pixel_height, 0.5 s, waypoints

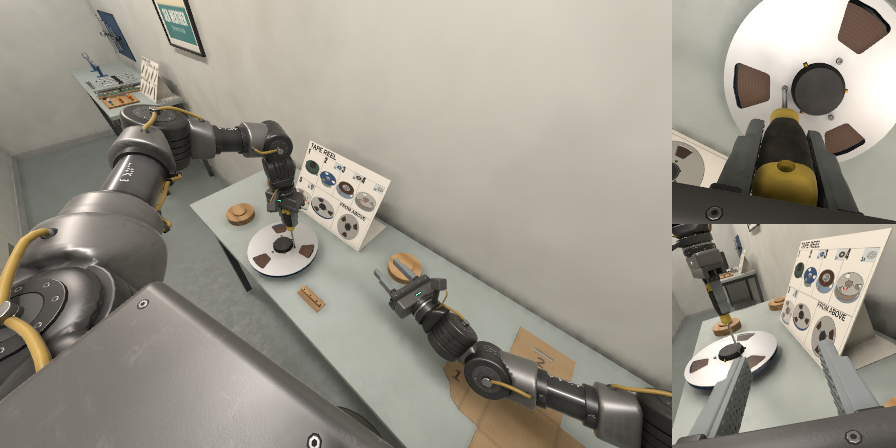R 139 542 355, -50 9 86, 87 0 50, 55. L -157 570 565, 0 100 0, -91 0 43, 33. Base. Head 30 46. Camera 753, 0 72 69, 100 0 0

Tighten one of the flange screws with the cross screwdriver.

R387268211499500501500 L289221182501619500468 B500500501
